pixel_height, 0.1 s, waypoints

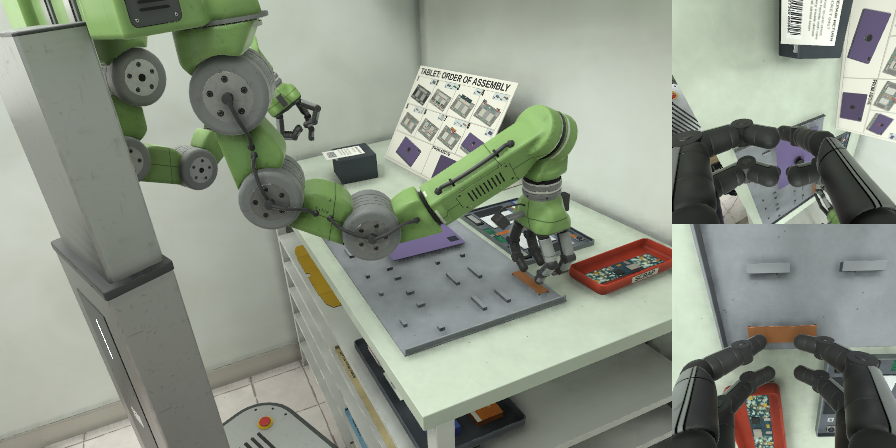R 304 510 752, 4 100 3, -32 -1 95, 25, tips 19 -24 144, 18 18 143, -18 18 143, -18 -18 143. L -113 362 1244, 49 87 -1, 86 -48 19, 0, tips 0 0 147, 18 -11 108, -18 -11 108, -18 11 109. Base. Camera 540, -6 45 89, 99 12 0

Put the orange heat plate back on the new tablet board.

R536269026500499500516t500495502i500511504m500511503r500489503 L309135179500500499500t500500500i500500500m500500500r500500500 B500500500
